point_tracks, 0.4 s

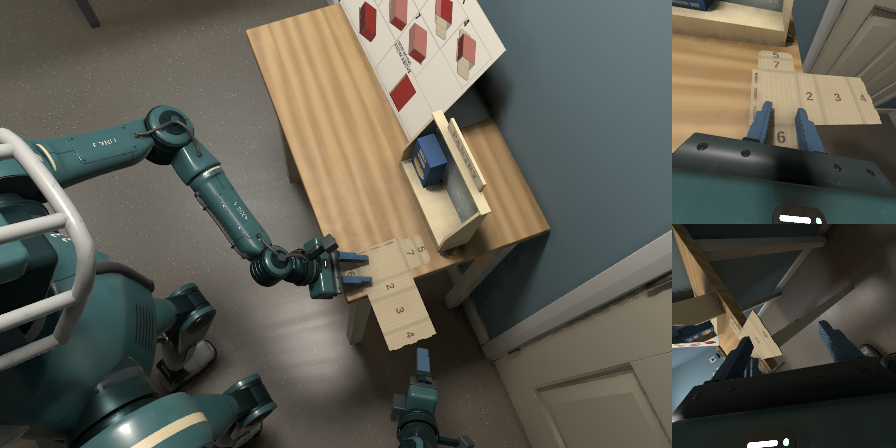R 152 285 1082, 12 -40 91, -13 90 42, 92. L 54 91 1158, 82 7 57, 15 93 -33, 34. Base. Camera 1935, 0 -34 -94
0: (416.9, 421.2, 0.974)
1: (422.0, 351.3, 1.059)
2: (410.7, 398.7, 1.106)
10: (311.5, 266.7, 1.090)
11: (364.2, 281.5, 1.149)
12: (359.9, 255.9, 1.167)
base: (0.000, 0.000, 0.000)

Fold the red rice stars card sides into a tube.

0: (418.7, 426.0, 1.015)
1: (423.4, 356.7, 1.096)
2: (412.7, 400.6, 1.147)
10: (311.5, 267.1, 1.096)
11: (363.3, 281.8, 1.157)
12: (358.9, 256.3, 1.175)
